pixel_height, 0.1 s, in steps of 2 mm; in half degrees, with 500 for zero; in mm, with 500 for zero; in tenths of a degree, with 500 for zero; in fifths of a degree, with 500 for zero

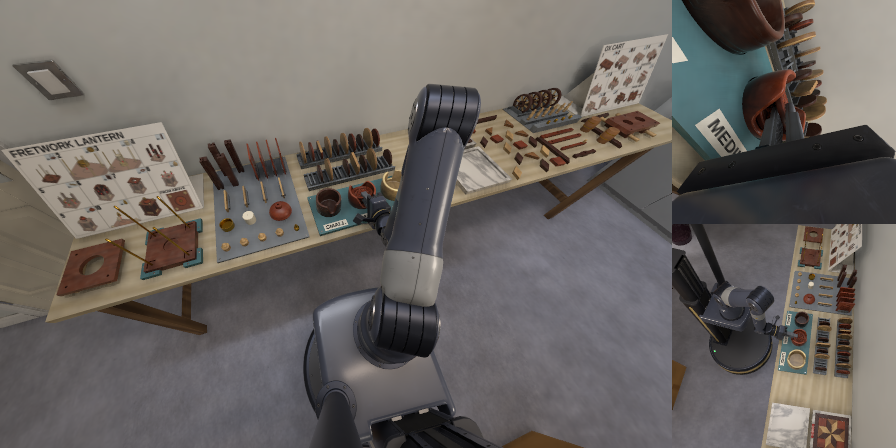R 104 629 520, -30 31 90, -10 -95 29, 8. Base. Head -12 57. Camera 1486, 0 84 54, 100 0 0

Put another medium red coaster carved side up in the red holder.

R364196428500500500492 B500500500
